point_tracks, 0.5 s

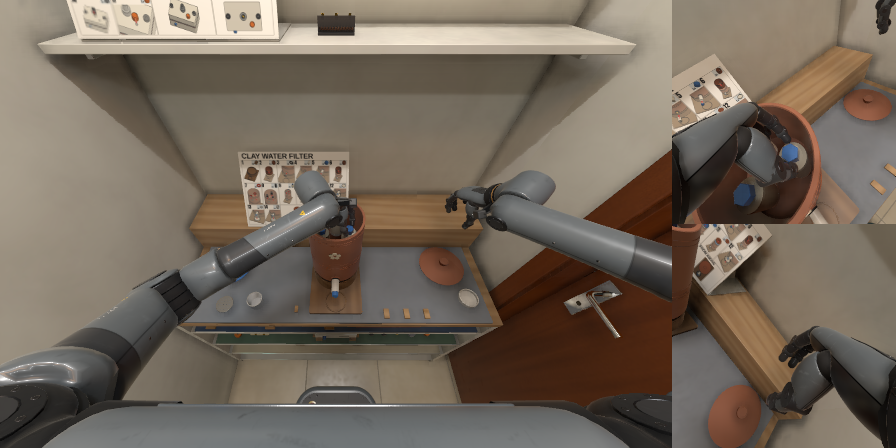R 375 -24 685, 10 60 79, -27 -75 61, 52, tips 17 12 124, 27 81 125, 6 81 124, -13 41 66. L 36 9 698, 23 78 58, -28 62 -73, 17, tips 17 -23 123, 26 -69 125, 6 -44 74, -13 -40 66. Base. Head 0 50. Camera 876, 0 -64 -77
0: (472.9, 186.4, 0.590)
1: (464.9, 224.1, 0.663)
2: (450.8, 206.9, 0.707)
3: (0.017, 0.012, 0.124)
4: (0.027, 0.081, 0.125)
5: (0.006, 0.081, 0.124)
6: (-0.013, 0.041, 0.066)
10: (338.1, 192.8, 0.628)
11: (345.1, 229.8, 0.684)
12: (348.0, 222.4, 0.711)
13: (0.017, -0.023, 0.123)
14: (0.026, -0.069, 0.125)
15: (0.006, -0.044, 0.074)
16: (-0.013, -0.040, 0.066)
base: (0.000, 0.000, 0.000)
head: (0.000, 0.873)

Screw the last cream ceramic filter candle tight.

0: (472.9, 186.4, 0.590)
1: (465.0, 224.1, 0.663)
2: (450.8, 206.8, 0.707)
3: (0.017, 0.013, 0.124)
10: (334.9, 196.1, 0.620)
11: (346.9, 230.6, 0.682)
12: (345.8, 222.8, 0.710)
13: (0.016, -0.023, 0.123)
14: (0.025, -0.069, 0.125)
16: (-0.013, -0.041, 0.066)
head: (0.003, 0.872)
